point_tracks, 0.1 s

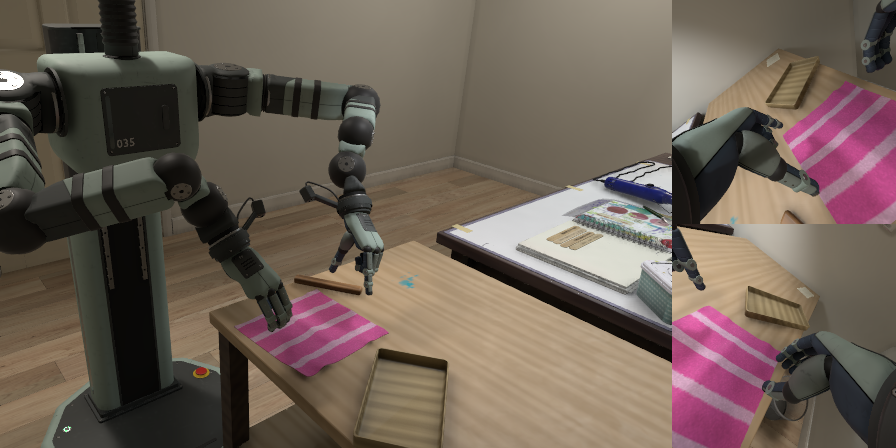R -97 139 860, 17 81 56, 64 34 -69, 30, tips 13 18 104, 18 61 105, 3 61 105, -10 61 103. L 27 97 968, -27 94 20, -65 -34 68, 59, tips 13 10 103, 13 -87 104, 5 -37 64, -8 -34 57. Camera 544, 5 -92 -39
0: (254.3, 252.0, 0.793)
1: (265.0, 304.1, 0.877)
2: (283.0, 318.3, 0.843)
3: (0.013, 0.018, 0.104)
4: (0.018, 0.061, 0.105)
5: (0.003, 0.061, 0.105)
6: (-0.010, 0.061, 0.103)
10: (369.4, 214.0, 0.943)
11: (335.7, 268.8, 0.995)
12: (365.5, 286.8, 0.940)
13: (0.013, 0.010, 0.103)
14: (0.013, -0.087, 0.104)
15: (0.005, -0.037, 0.064)
16: (-0.008, -0.034, 0.057)

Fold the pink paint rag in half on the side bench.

0: (254.3, 252.0, 0.793)
1: (265.0, 304.0, 0.878)
2: (283.1, 318.3, 0.843)
3: (0.013, 0.017, 0.105)
4: (0.018, 0.062, 0.106)
5: (0.003, 0.060, 0.105)
10: (369.4, 214.0, 0.943)
11: (335.6, 268.8, 0.995)
12: (365.6, 286.9, 0.940)
14: (0.013, -0.089, 0.104)
15: (0.005, -0.037, 0.063)
16: (-0.009, -0.034, 0.055)
